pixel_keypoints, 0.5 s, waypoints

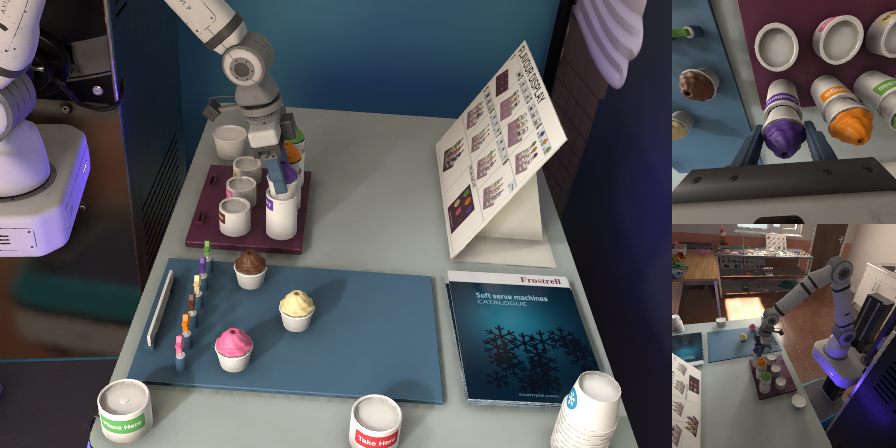R -94 -82 1362, 20 80 56, 4 -58 81, 53. Camera 853, 6 -82 -57

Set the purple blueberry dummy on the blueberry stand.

R428343502443452498448414505
